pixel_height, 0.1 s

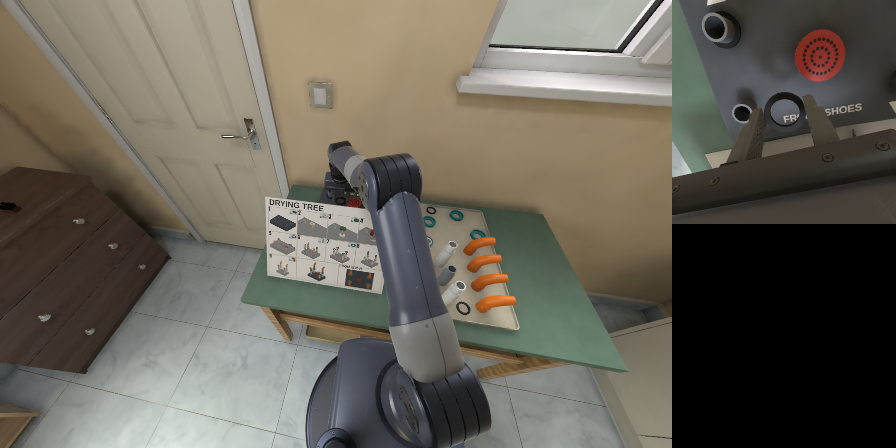R 20 621 640, 2 99 13, 99 0 -13, 42. Base. Head 10 51. Camera 769, 0 77 63, 100 0 0

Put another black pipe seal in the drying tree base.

R334200129500503501494 B500500500
